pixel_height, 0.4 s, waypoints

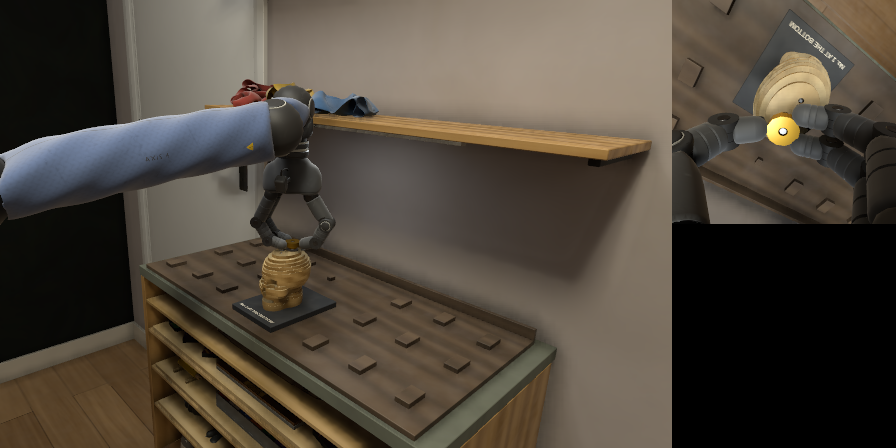R -73 305 878, 1 100 2, -97 1 23, 20, tips 0 -26 159, 15 16 160, -15 17 160. Base. Camera 441, 1 28 96, 100 -4 0

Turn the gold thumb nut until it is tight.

R292246134501551500480t500521489i500486491m500485491 B500500500
